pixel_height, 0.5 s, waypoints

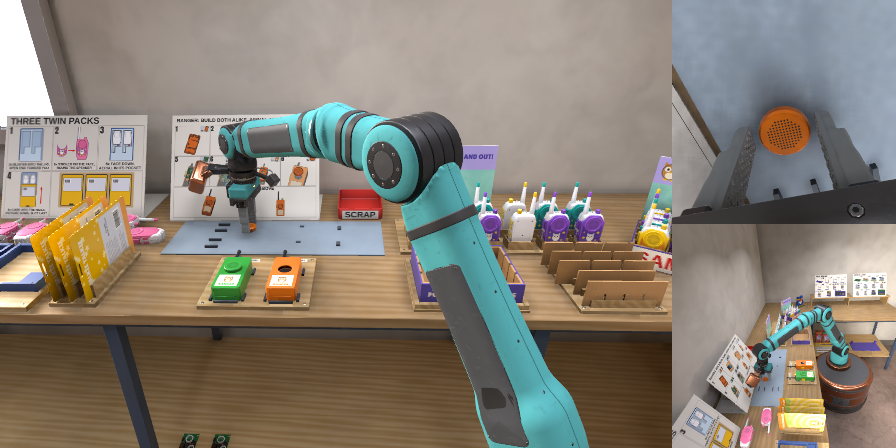R -239 503 1051, 0 100 0, -14 0 -99, 48. Base. Camera 523, -1 43 90, 100 2 0

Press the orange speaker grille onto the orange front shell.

R248220026500501500480 B500500500
